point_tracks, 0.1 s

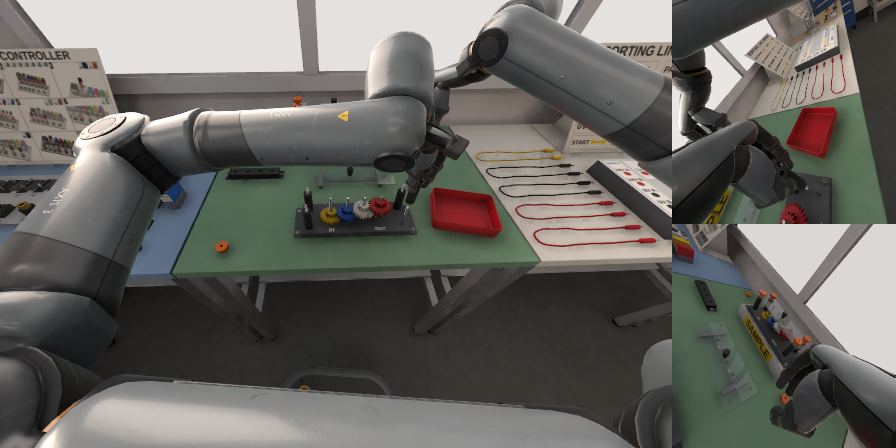R 204 -234 527, 0 63 78, -51 -67 54, 24, tips 17 27 123, 25 67 124, 6 67 125, -13 40 66. L 160 -81 438, 0 63 78, -75 52 -41, 11, tips 16 -33 123, 25 -59 125, 6 -61 124, -14 -43 57. Base. Camera 1242, 0 -62 -78
0: (440.1, 63.4, 0.434)
1: (428.3, 127.8, 0.515)
2: (415.0, 119.9, 0.539)
3: (0.017, 0.027, 0.123)
4: (0.025, 0.067, 0.124)
5: (0.006, 0.067, 0.125)
6: (-0.013, 0.040, 0.066)
10: (439.2, 121.3, 0.344)
11: (412.3, 185.0, 0.431)
12: (421.8, 178.0, 0.444)
13: (0.016, -0.033, 0.123)
14: (0.025, -0.059, 0.125)
15: (0.006, -0.061, 0.124)
16: (-0.014, -0.043, 0.057)
base: (0.000, 0.000, 0.000)

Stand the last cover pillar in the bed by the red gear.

0: (440.1, 63.4, 0.434)
1: (428.3, 127.8, 0.515)
2: (414.9, 119.9, 0.539)
4: (0.025, 0.066, 0.124)
6: (-0.013, 0.041, 0.066)
10: (438.0, 124.7, 0.348)
11: (413.4, 185.8, 0.438)
12: (419.5, 181.3, 0.446)
13: (0.017, -0.041, 0.121)
14: (0.025, -0.054, 0.123)
15: (0.006, -0.056, 0.123)
